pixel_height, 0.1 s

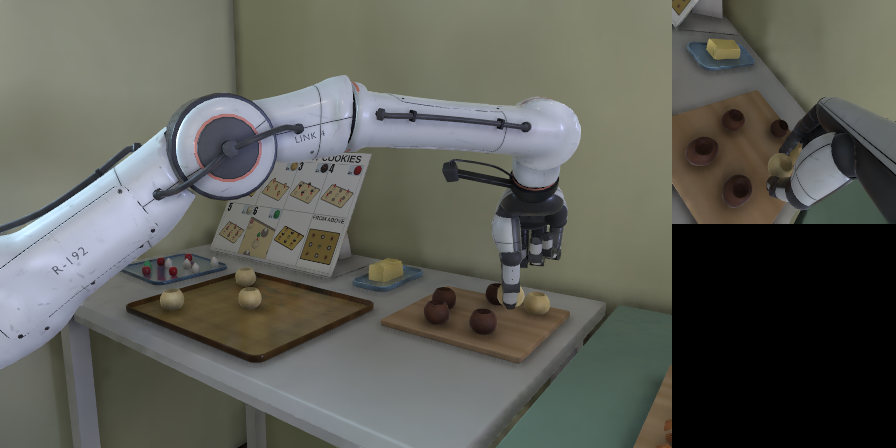R 281 274 840, 0 100 0, 28 0 96, 21, tips 21 36 177, 21 94 178, 9 62 95, -14 58 84, -30 58 76. Base. Camera 343, 0 19 98, 100 1 0

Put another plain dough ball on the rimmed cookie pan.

R485279086500500500485t501511497i501489497m500500496r500501497l500501497 B500500500
